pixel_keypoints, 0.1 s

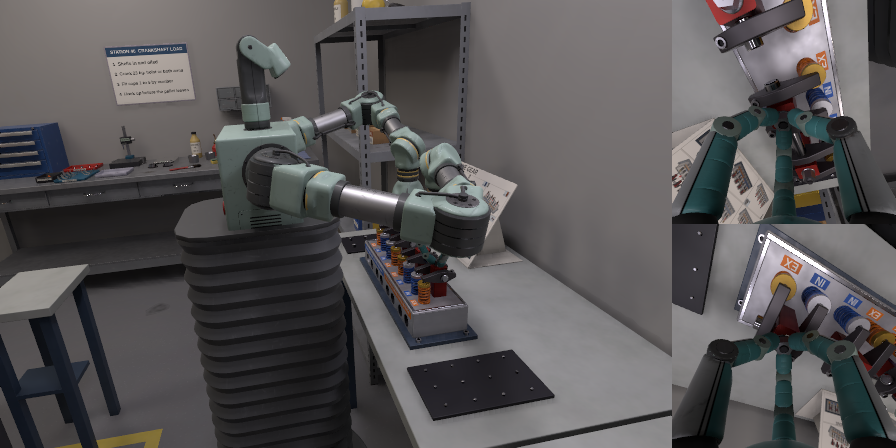R 251 87 1038, 6 94 34, -12 -33 94, 12, tips 0 -14 145, 12 7 145, -12 7 146. L 211 15 1246, 6 94 34, -94 17 -30, 11, tips 0 13 146, 12 -7 146, -12 -7 147. Base. Camera 625, -6 -94 -34

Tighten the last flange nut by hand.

R602482500600553506602549493t500512494i485491491m516488489 L571447500568506505574506494t500484492i482510489m520511488 B500500500
